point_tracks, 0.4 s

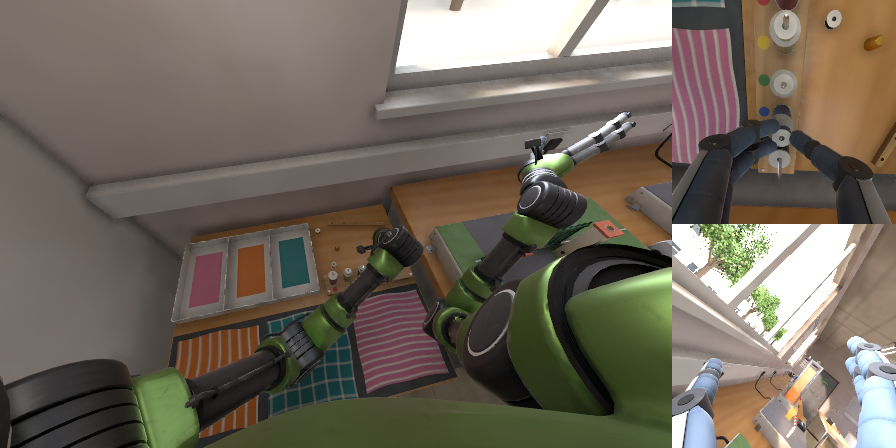R 550 -206 513, 69 -72 6, 21 13 -97, 126, tips 0 -75 146, 12 74 147, -12 74 147. L 142 124 750, 0 57 82, -17 -81 57, 11, tips 0 14 145, 12 -13 145, -12 -14 146. Base. Head -10 55. Camera 791, 0 -57 -82
0: (541.8, 170.0, 0.505)
1: (540.1, 140.4, 0.583)
2: (621.7, 123.4, 0.442)
3: (0.000, -0.075, 0.146)
4: (0.012, 0.074, 0.147)
5: (-0.012, 0.074, 0.147)
10: (383.8, 241.9, 0.652)
11: (376.1, 255.9, 0.759)
12: (378.6, 264.2, 0.742)
13: (0.000, 0.014, 0.145)
14: (0.012, -0.013, 0.145)
15: (-0.012, -0.014, 0.146)
base: (0.000, 0.000, 0.000)
head: (-0.174, 0.961)

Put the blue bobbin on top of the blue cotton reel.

0: (541.7, 170.0, 0.505)
1: (540.1, 140.4, 0.583)
2: (621.6, 123.4, 0.442)
10: (383.4, 244.2, 0.662)
11: (376.2, 258.9, 0.766)
12: (377.8, 264.3, 0.755)
13: (0.000, 0.008, 0.142)
14: (0.012, -0.007, 0.143)
15: (-0.012, -0.009, 0.144)
